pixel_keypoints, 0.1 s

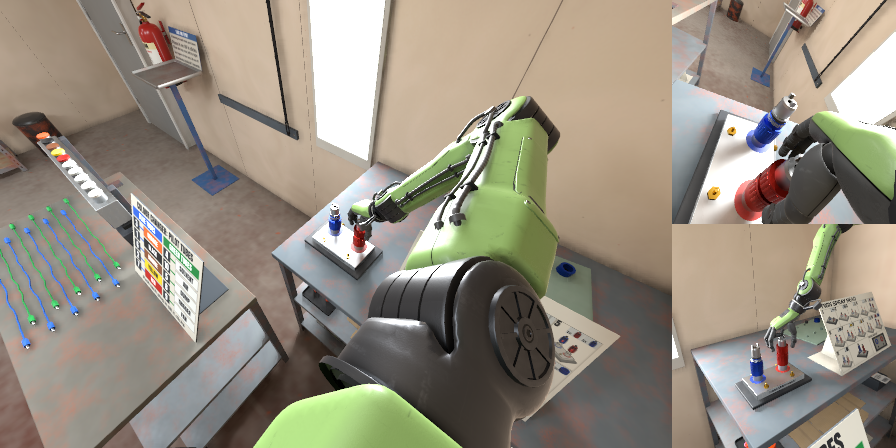R 78 16 841, 1 64 77, -47 -67 57, 61, tips 15 9 124, 24 85 125, 6 85 125, -10 40 66. Base. Head -52 50. Camera 1628, 0 -64 -77

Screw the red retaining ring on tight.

R525467501530517507516496496t500500500i500500500m500500500r500500500 B500500500
